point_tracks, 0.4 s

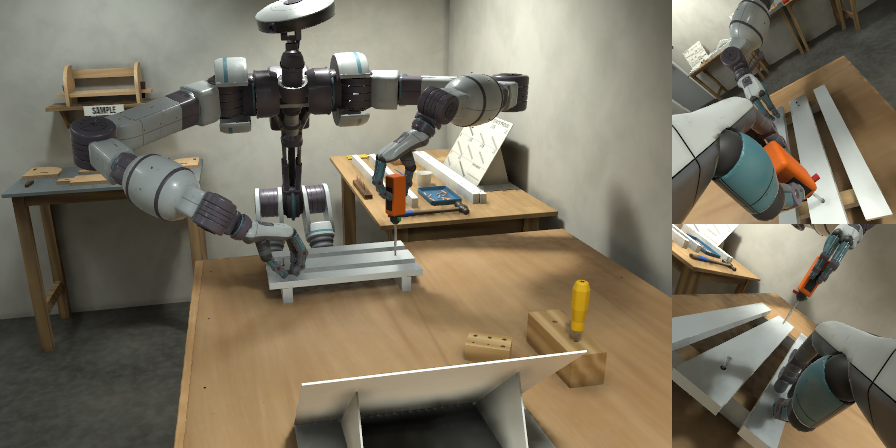R -121 115 1637, 31 87 39, 88 -41 22, 8, tips 21 44 153, 30 72 155, 6 72 155. L 158 -88 1723, 4 95 31, 93 -14 33, 34, tips 28 -29 153, 30 -86 154, 5 -82 153. Base. Camera 1496, -3 -95 -31
0: (271.0, 227.3, 1.590)
1: (282.4, 270.5, 1.634)
2: (292.2, 265.8, 1.640)
3: (0.021, 0.044, 0.153)
4: (0.030, 0.072, 0.155)
5: (0.006, 0.072, 0.155)
10: (393.6, 145.9, 1.686)
11: (403.1, 189.0, 1.732)
12: (384.7, 191.5, 1.714)
13: (0.028, -0.029, 0.153)
14: (0.030, -0.086, 0.154)
15: (0.005, -0.082, 0.153)
base: (0.000, 0.000, 0.000)

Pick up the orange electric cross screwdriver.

0: (271.1, 230.0, 1.592)
1: (281.0, 273.6, 1.635)
2: (293.7, 267.6, 1.643)
3: (0.023, 0.035, 0.155)
10: (394.1, 150.8, 1.688)
11: (401.0, 194.0, 1.732)
12: (387.6, 195.8, 1.719)
13: (0.026, -0.070, 0.139)
14: (0.029, -0.058, 0.145)
15: (0.006, -0.071, 0.149)
